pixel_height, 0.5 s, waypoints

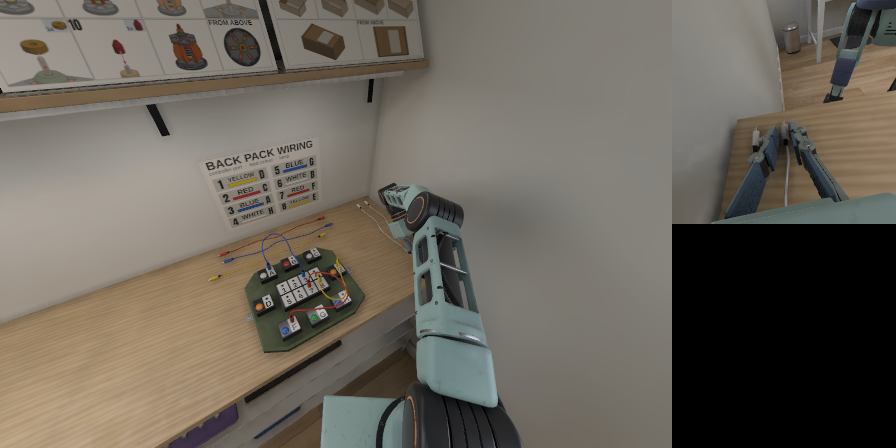R 318 658 516, 43 67 -60, -82 0 -58, 21. Head 2 42. Camera 683, 0 67 74, 100 0 0

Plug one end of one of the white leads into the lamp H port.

R421262024500500500479 E500499
